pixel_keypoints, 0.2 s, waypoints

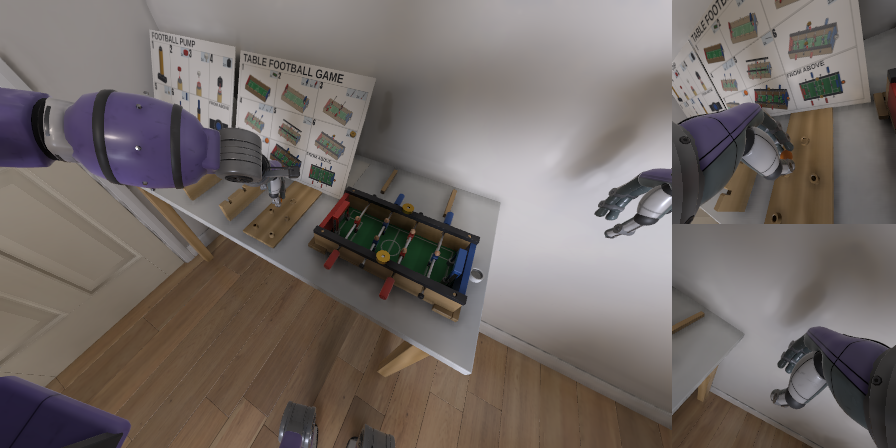R 488 -5 397, 0 62 78, 50 -68 54, 34, tips 15 22 124, 23 72 126, 6 72 126, -10 40 66. L -147 -67 571, -1 62 78, 8 78 -62, 12, tips 15 -31 124, 24 -57 125, 6 -60 125, -10 -42 56. Base. Head 14 52. Camera 1238, 0 -62 -78

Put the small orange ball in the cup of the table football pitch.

R854411500775509504770481497t500501500i500500499m500500499r500500499 L429391475440457486440449473t501490497i499504498m500503498r500500500 B500500500
